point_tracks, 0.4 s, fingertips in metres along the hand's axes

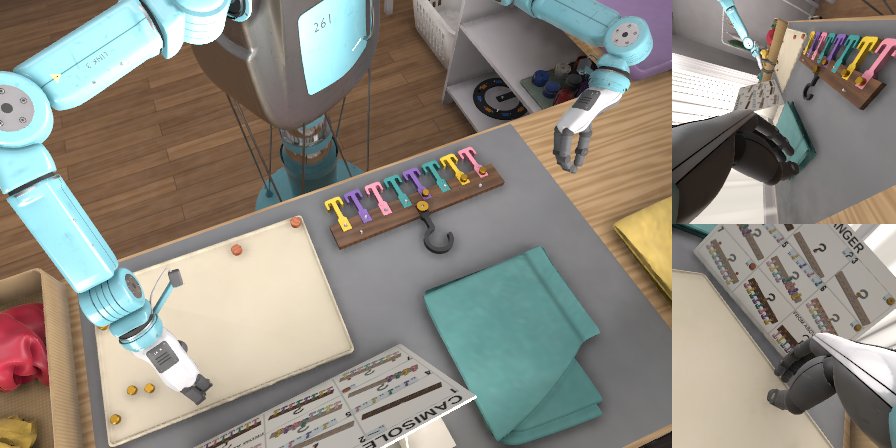R -244 266 809, 5 49 87, 59 69 -42, 21, tips 15 29 124, 24 65 125, 7 65 126. L 455 -118 887, 21 83 51, 86 -41 31, 10, tips 15 -34 124, 21 -59 125, 4 -59 125. Base. Camera 880, -5 -49 -87
0: (170.5, 359.4, 0.705)
1: (189.8, 365.7, 0.818)
2: (200.7, 385.3, 0.800)
3 thumb: (0.015, 0.029, 0.124)
4 index: (0.024, 0.065, 0.125)
5 middle: (0.007, 0.065, 0.126)
10: (575.6, 100.7, 0.825)
11: (577.9, 158.4, 0.891)
12: (566.9, 164.2, 0.882)
13 thumb: (0.015, -0.034, 0.124)
14 index: (0.021, -0.059, 0.125)
15 middle: (0.004, -0.059, 0.125)
base: (0.000, 0.000, 0.000)

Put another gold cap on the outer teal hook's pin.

0: (163.1, 368.5, 0.707)
1: (183.5, 373.6, 0.820)
2: (193.0, 394.0, 0.802)
3 thumb: (0.016, 0.029, 0.124)
4 index: (0.023, 0.065, 0.125)
10: (575.6, 100.7, 0.825)
11: (578.0, 158.4, 0.891)
12: (566.8, 164.2, 0.882)
